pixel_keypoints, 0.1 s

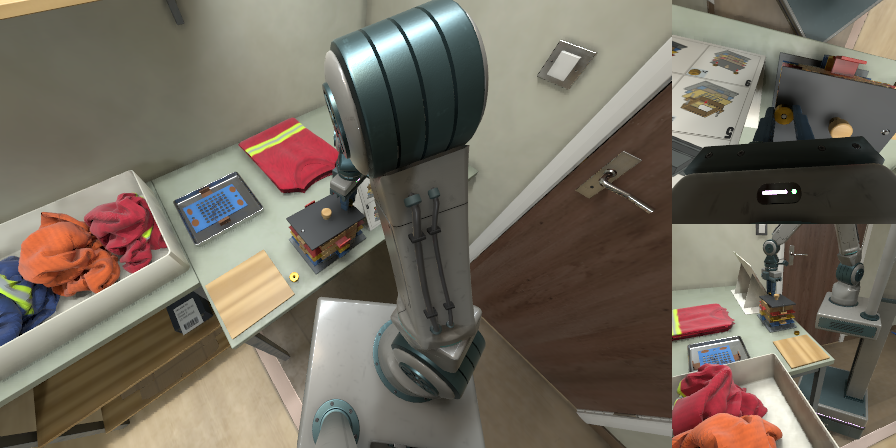R 35 -63 715, 0 54 84, -59 68 -44, 25. Base. Head 6 57. Camera 702, 0 -54 -84

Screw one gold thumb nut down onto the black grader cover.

R513422503512462497511470510 B500500500
